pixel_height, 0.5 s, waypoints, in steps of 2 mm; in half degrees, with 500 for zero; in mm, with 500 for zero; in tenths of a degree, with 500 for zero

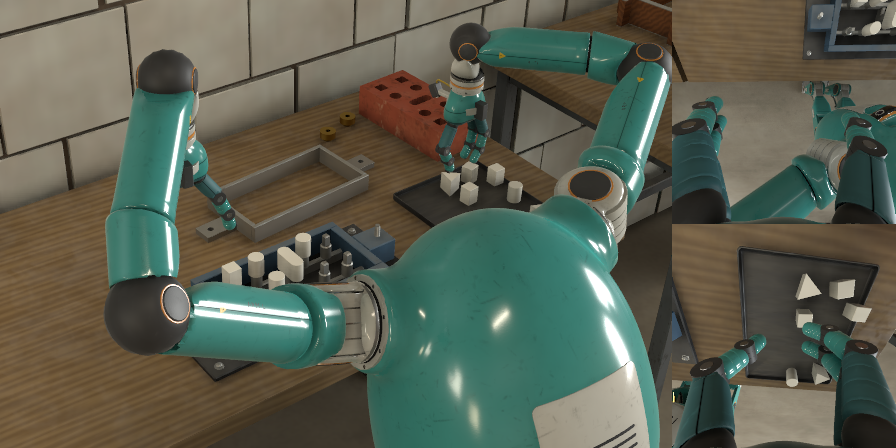R 251 1095 1766, 0 100 0, 70 0 72, 40, tips 0 -29 145, 12 28 147, -12 28 147. L -190 874 1202, 0 100 0, 84 0 54, 126, tips 0 75 145, 12 -74 147, -12 -74 147. Base. Camera 2059, 1 58 82, 100 -2 0

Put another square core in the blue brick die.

R471171460501508500501t500500500i500499500m500500500 L178236592 B500500500
